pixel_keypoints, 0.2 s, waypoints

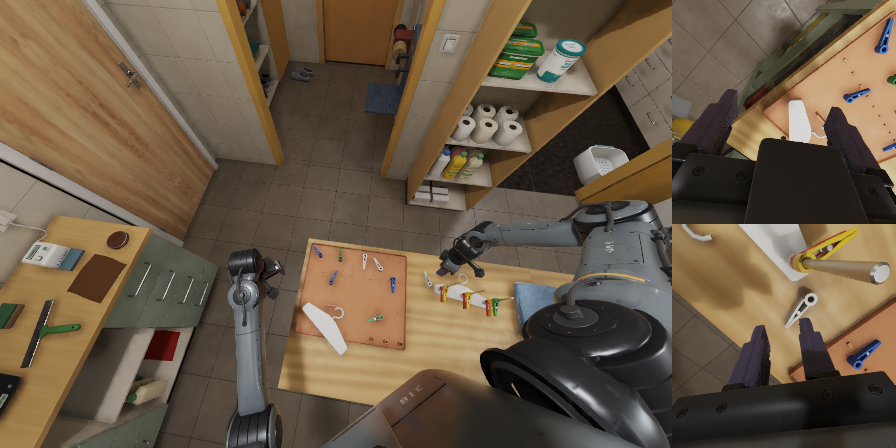R 443 189 935, -5 53 85, -58 68 -45, 33. L -232 187 767, 0 41 91, 86 -46 21, 94. Base. Camera 1042, 0 -41 -91

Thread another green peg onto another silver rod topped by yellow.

R602544512589552515588568514 L421568500 B500500500
